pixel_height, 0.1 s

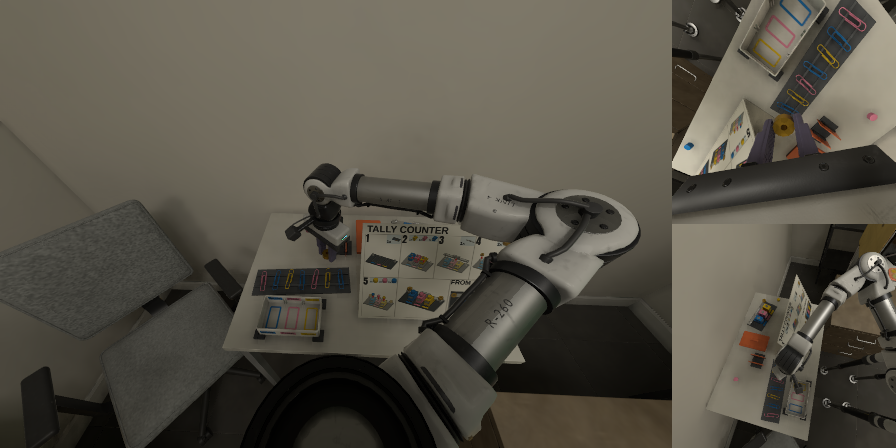R -23 482 371, 0 100 0, -75 0 67, 26. Base. Camera 695, 0 71 71, 100 0 0

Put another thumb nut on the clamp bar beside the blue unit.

R326252212500500500474 B556497499
